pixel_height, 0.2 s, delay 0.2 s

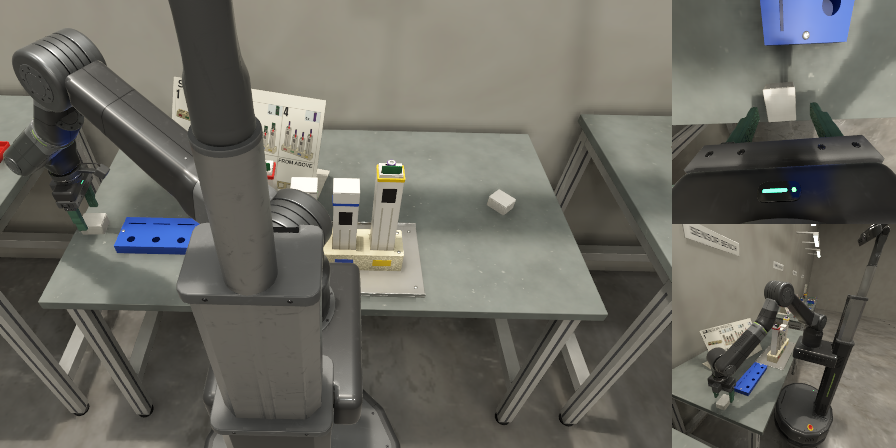R -611 871 869, 0 100 0, 3 0 -100, 73. Base. Camera 926, 1 72 70, 100 -2 0

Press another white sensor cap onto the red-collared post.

R093219026500501500500 B500500500
